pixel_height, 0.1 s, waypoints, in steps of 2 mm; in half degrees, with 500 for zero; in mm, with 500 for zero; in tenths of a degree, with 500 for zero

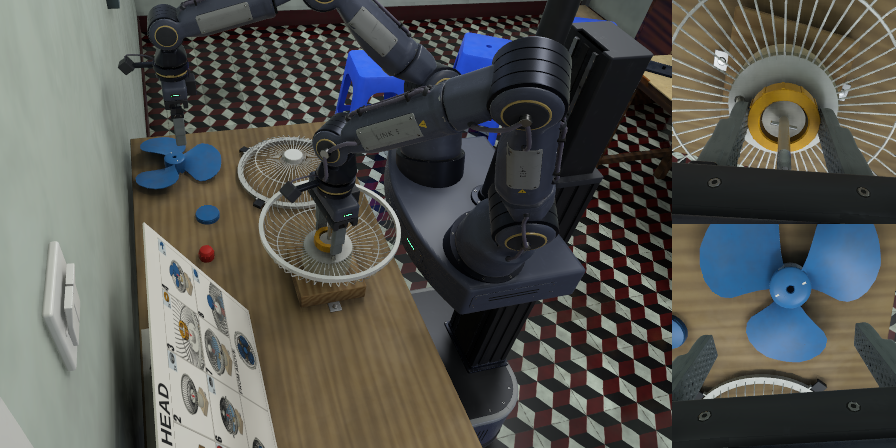R -284 746 1047, 0 100 0, -28 0 96, 110. L 52 758 740, 0 100 0, -43 0 90, 54. Base. Camera 1678, 6 70 71, 100 -9 0

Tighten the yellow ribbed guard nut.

R177123466 L328235460500529500496 B500500500
